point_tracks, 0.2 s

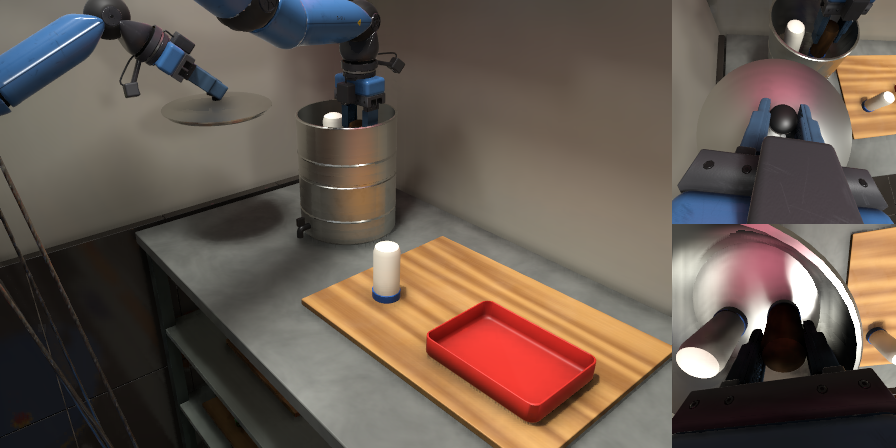R 48 -175 1230, 2 89 45, 66 33 -68, 45. L -228 -258 1163, 71 41 57, 41 41 -81, 33. Base. Camera 614, -2 -89 -45
0: (358.4, 75.9, 1.176)
1: (347.8, 132.0, 1.253)
2: (370.1, 139.5, 1.208)
10: (159.5, 50.6, 1.095)
11: (218.5, 90.1, 1.141)
12: (211.5, 83.7, 1.184)
base: (0.000, 0.000, 0.000)

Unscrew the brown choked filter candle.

0: (358.5, 73.5, 1.174)
1: (349.5, 130.4, 1.247)
2: (368.5, 136.7, 1.210)
10: (158.7, 50.2, 1.093)
11: (215.6, 87.6, 1.153)
12: (212.8, 85.1, 1.170)
